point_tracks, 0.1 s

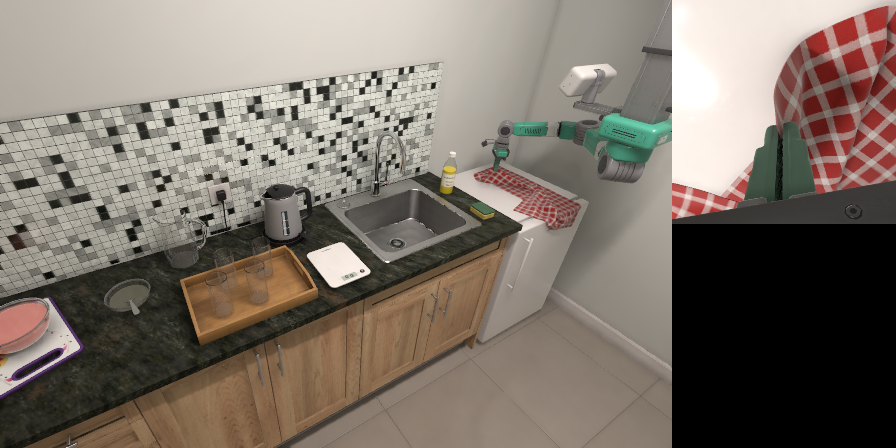R 862 -298 1980, 0 83 56, 14 -56 82, 2. Base. Camera 1837, -1 -82 -57
0: (499.7, 146.9, 1.912)
1: (494.6, 168.8, 1.971)
2: (493.8, 167.0, 1.989)
base: (0.000, 0.000, 0.000)

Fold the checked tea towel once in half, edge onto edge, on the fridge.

0: (502.4, 138.0, 1.921)
1: (496.9, 159.9, 1.981)
2: (496.6, 158.4, 1.997)
